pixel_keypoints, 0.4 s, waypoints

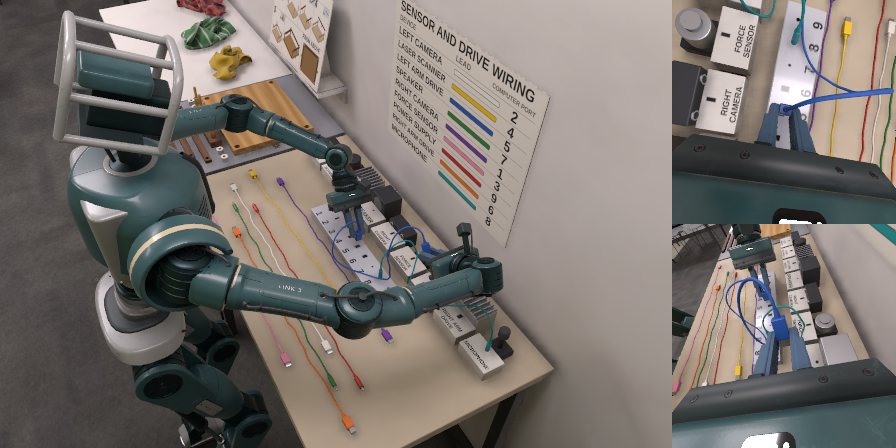R 219 72 1332, -42 -16 89, 88 -32 36, 16. L 57 20 1531, 23 94 25, -90 31 -32, 16. Base. Camera 1167, 0 -72 -70

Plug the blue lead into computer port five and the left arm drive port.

R622561500588546502594542498 L510449503517514506523510502
